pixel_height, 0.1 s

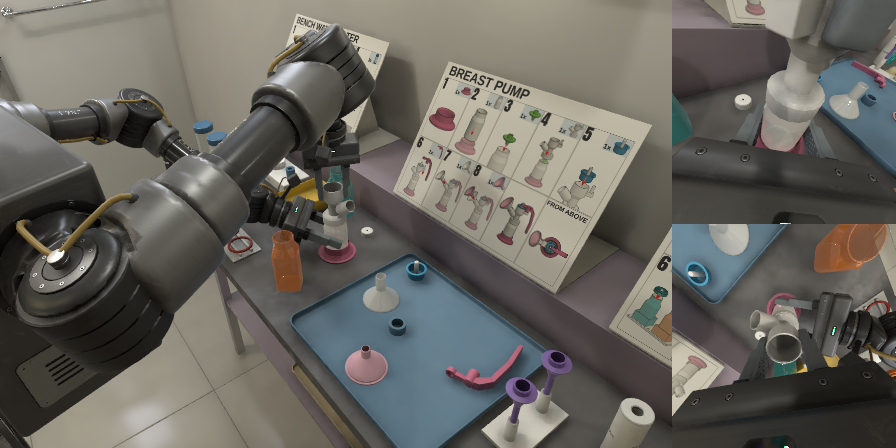R -39 548 864, 0 100 0, -99 0 -13, 41. L -33 660 863, 91 38 -15, -16 0 -99, 51. Base. Camera 710, -3 59 81, 100 6 0

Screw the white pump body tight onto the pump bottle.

R332191160500508500489 L338234050500499500495 B500500500
